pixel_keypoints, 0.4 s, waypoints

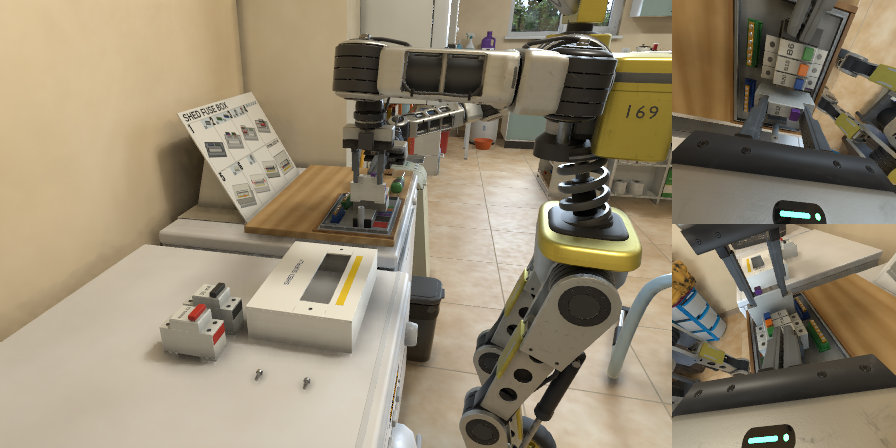R 95 -130 1131, -38 67 -64, -91 -16 38, 3. L 75 -108 1040, 1 92 40, 97 9 -22, 44. Base. Camera 1277, -1 -92 -39

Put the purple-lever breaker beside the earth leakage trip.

R551385501542426500531424503 L524330453535412456511411454 B500500500
